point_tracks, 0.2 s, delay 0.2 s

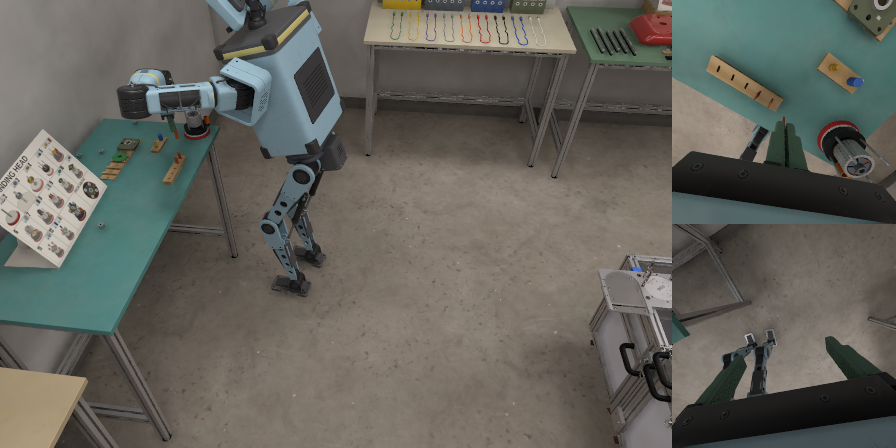R -405 -747 2386, 2 73 69, 34 -65 68, 110. L -645 -380 2054, 2 73 69, -20 -67 71, 2. Base. Camera 2107, -2 -72 -70
0: (243.2, 35.2, 2.303)
1: (240.3, 66.9, 2.342)
2: (253.2, 54.6, 2.430)
10: (164.7, 100.1, 1.971)
11: (172.1, 125.5, 2.062)
12: (172.0, 128.5, 2.046)
base: (0.000, 0.000, 0.000)

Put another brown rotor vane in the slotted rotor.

0: (243.3, 35.2, 2.304)
1: (240.3, 67.0, 2.342)
2: (253.2, 54.6, 2.430)
10: (170.4, 82.3, 2.011)
11: (176.6, 108.2, 2.101)
12: (178.1, 110.5, 2.088)
